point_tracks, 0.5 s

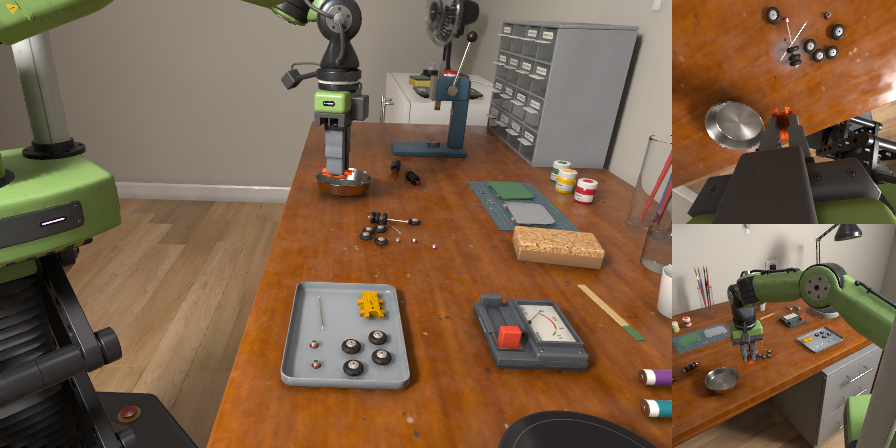R 3 -99 804, -1 92 40, -31 38 -87, 16. Camera 319, 2 -91 -41
0: (337.7, 89.5, 0.756)
1: (340.1, 160.8, 0.820)
2: (333.6, 166.7, 0.789)

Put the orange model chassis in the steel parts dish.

0: (333.5, 82.7, 0.832)
1: (332.7, 149.1, 0.891)
2: (337.0, 151.9, 0.874)
